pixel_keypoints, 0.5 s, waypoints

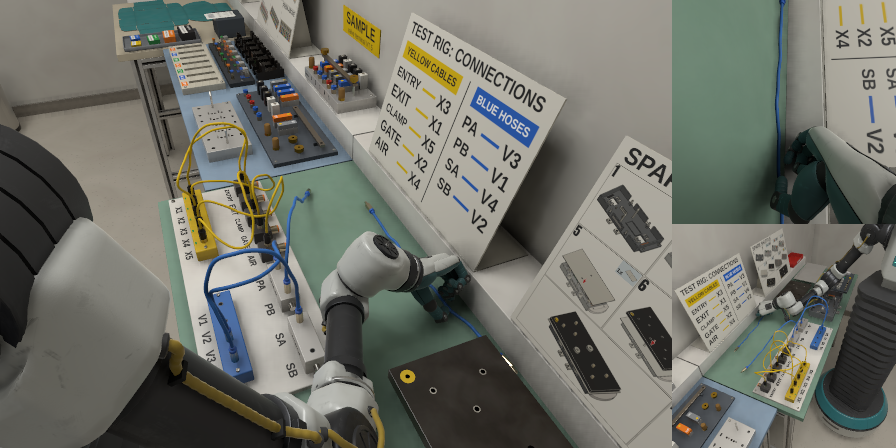R 199 144 798, 59 75 29, 42 -59 68, 9, tips 17 30 106, 18 64 108, 6 43 74, -10 40 66, -22 39 60. Base. Camera 1480, 0 -77 -64

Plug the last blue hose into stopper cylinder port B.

R576550508610639505615618509t500500500i499500500m500500500r500500500l500500500 B500500500
